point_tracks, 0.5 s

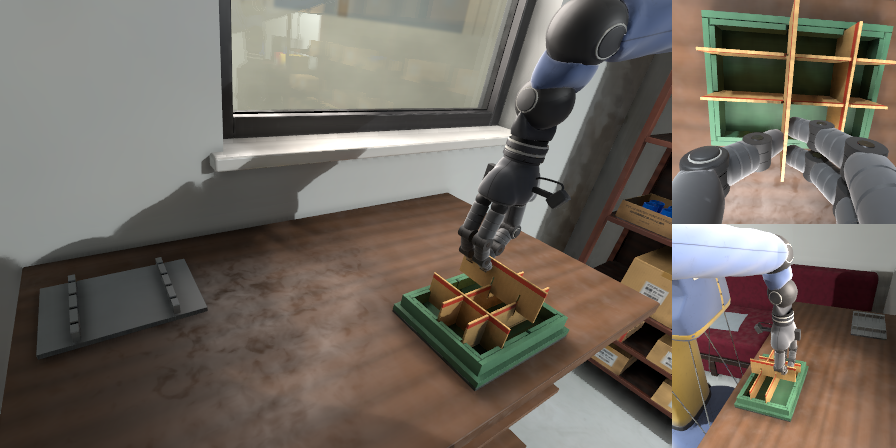R 262 55 661, -15 88 45, -84 12 -53, 0, tips 0 -10 176, 15 10 178, -15 10 178. Camera 447, 11 -88 -46
0: (507.7, 191.6, 0.607)
1: (486.8, 253.1, 0.667)
2: (479.6, 255.0, 0.656)
3: (0.000, -0.010, 0.176)
4: (0.015, 0.010, 0.178)
5: (-0.015, 0.010, 0.178)

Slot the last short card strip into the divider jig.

0: (505.6, 197.6, 0.612)
1: (484.9, 258.1, 0.671)
2: (477.8, 260.1, 0.661)
3: (0.000, 0.001, 0.172)
4: (0.015, 0.001, 0.175)
5: (-0.015, 0.000, 0.174)
